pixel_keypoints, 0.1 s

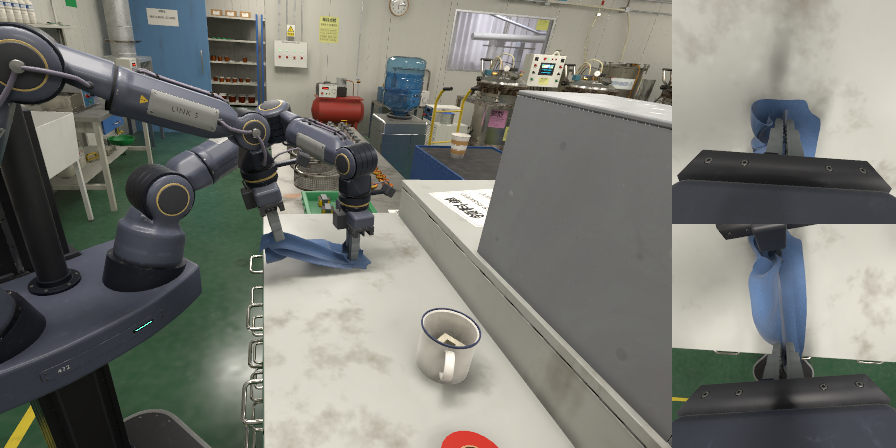R -121 20 788, 17 85 50, 31 43 -85, 6. L 38 69 877, -1 89 45, 36 43 -83, 3. Camera 456, 6 -90 -43

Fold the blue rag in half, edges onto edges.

R425431497439506494441513501 L517475502518549498513539505
